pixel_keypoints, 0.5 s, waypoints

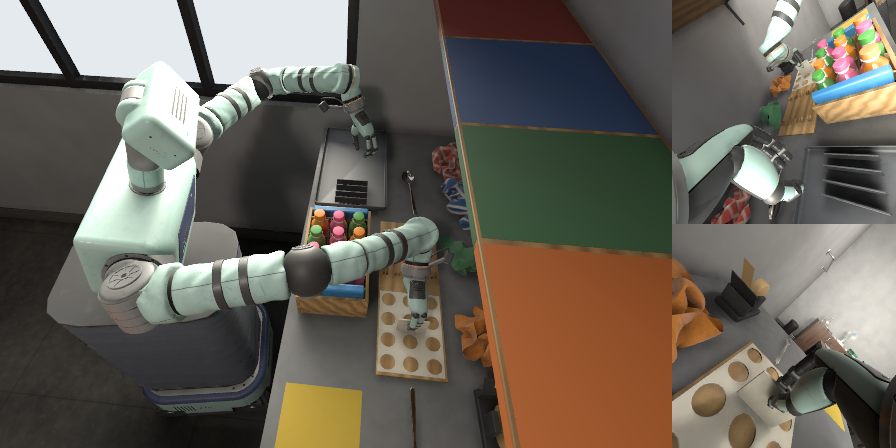R 181 227 853, -2 76 65, -10 65 -76, 1, tips 13 31 105, 18 45 106, 3 45 106. L 77 -215 1081, -1 63 77, -66 -58 47, 26, tips 13 -20 105, 18 -58 106, 3 -59 105. Base. Camera 1645, 1 -63 -77

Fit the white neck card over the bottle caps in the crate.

R588588482578635480578643486t504532483i498481489m501486493 L528336501521384499529394503t500500500i499500500m500500500 B500500500
